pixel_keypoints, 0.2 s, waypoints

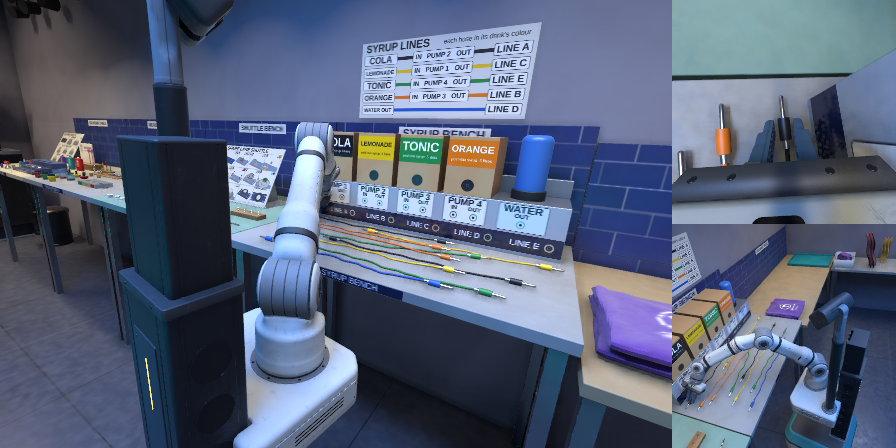R -96 -49 1387, -29 67 68, 57 -45 69, 22. Base. Camera 348, 4 -96 -27

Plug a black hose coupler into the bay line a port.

R484451501 B500500500
